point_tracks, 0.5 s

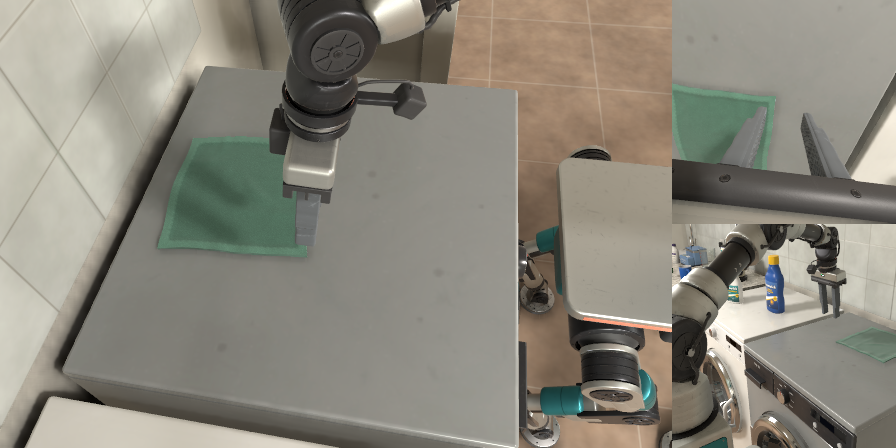R -33 -9 667, -9 56 83, -11 82 -56, 47. Camera 1516, -6 -57 -82
0: (314.0, 149.3, 0.568)
1: (311.9, 193.5, 0.686)
2: (304.2, 238.7, 0.648)

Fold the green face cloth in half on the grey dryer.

0: (299.4, 144.1, 0.582)
1: (297.2, 187.6, 0.700)
2: (289.3, 231.6, 0.662)
